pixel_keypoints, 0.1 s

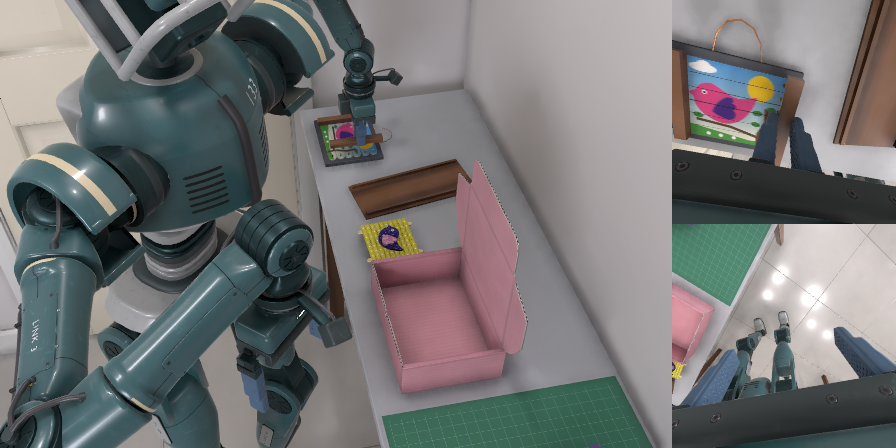R -54 164 920, 3 72 69, -54 60 -59, 110. L 54 -194 1753, 3 72 69, 18 68 -71, 15. Base. Camera 1141, -3 -72 -69

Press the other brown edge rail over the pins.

R445606500 L519309508521379510519371504 B500500500
